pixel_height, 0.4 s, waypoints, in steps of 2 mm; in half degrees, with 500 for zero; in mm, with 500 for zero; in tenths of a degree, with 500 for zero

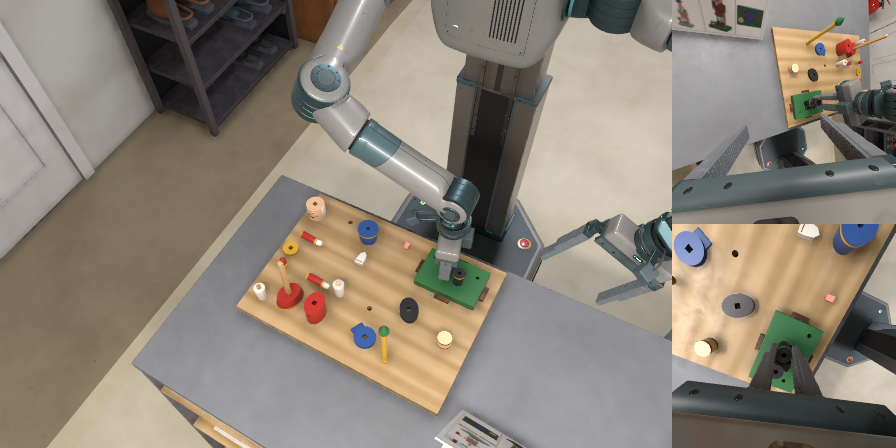R 162 1187 692, -1 100 0, 26 0 96, 25. L 377 1002 559, -44 88 19, -75 -47 46, 128. Base. Camera 2101, -6 82 57, 100 7 0

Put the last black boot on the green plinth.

R444267457500500500522 L579277548503501500500 B500500500
